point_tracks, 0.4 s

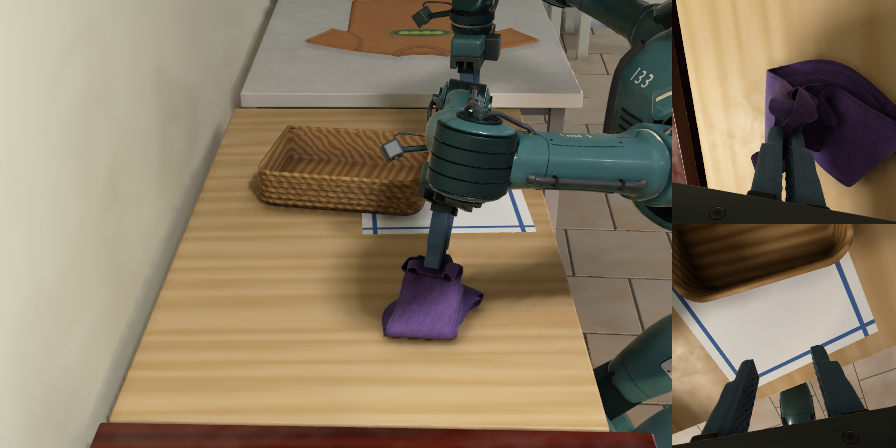R 214 -195 1749, 2 90 44, 27 -43 86, 46. L 130 47 1426, -19 98 -4, 35 11 93, 5. Base. Camera 758, -2 -90 -44
0: (470.5, 29.2, 1.696)
1: (464.6, 108.9, 1.720)
2: (471.2, 95.3, 1.778)
10: (450.8, 169.1, 1.431)
11: (436.5, 259.4, 1.438)
12: (431.4, 257.9, 1.414)
base: (0.000, 0.000, 0.000)

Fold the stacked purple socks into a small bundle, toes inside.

0: (470.6, 29.4, 1.696)
1: (464.8, 109.1, 1.720)
2: (471.4, 95.6, 1.777)
10: (460.1, 174.1, 1.460)
11: (441.9, 261.8, 1.459)
12: (437.6, 259.7, 1.441)
